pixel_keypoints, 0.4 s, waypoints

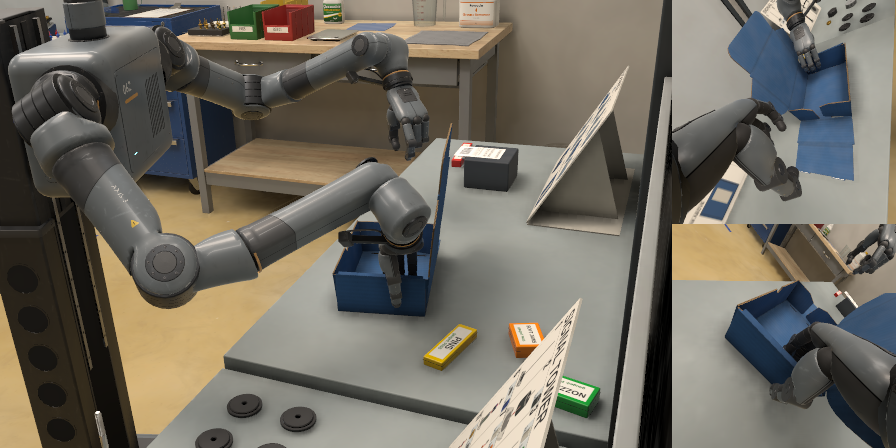R 103 117 1274, 9 92 39, 3 -40 92, 34, tips 16 22 123, 26 72 125, 6 72 124, -15 72 121. L 146 -152 1559, 5 91 41, -39 -36 85, 37, tips 17 -10 114, 27 -82 115, 6 -44 75, -13 -40 66. Base. Camera 1477, -5 -91 -41

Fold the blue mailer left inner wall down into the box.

R551462482556570482555549483t500500500i500500500m500501500r500500500 L567309500560385502575399498t500500499i500500500m500500500r500500500 B500500500
